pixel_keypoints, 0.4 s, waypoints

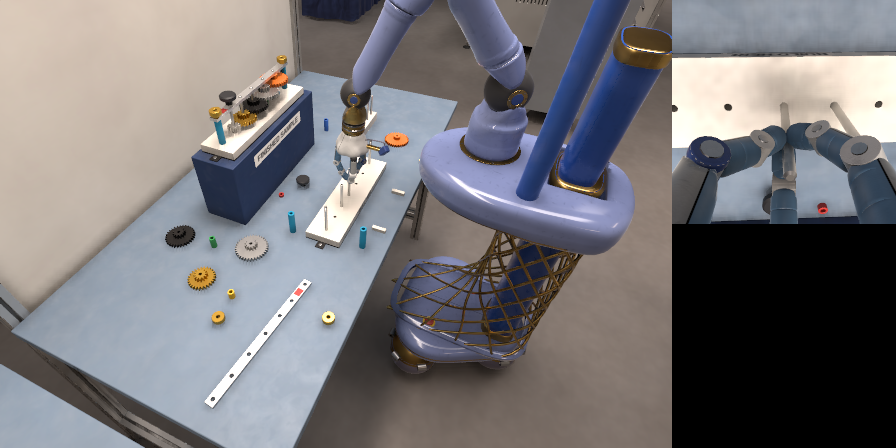R 40 -135 1154, -3 72 70, -81 39 -43, 2, tips 0 -7 146, 9 5 146, -8 5 146. Base. Camera 822, 0 -70 -71

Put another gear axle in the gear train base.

R515380508517430509508436506t500512493i480491486m521492487
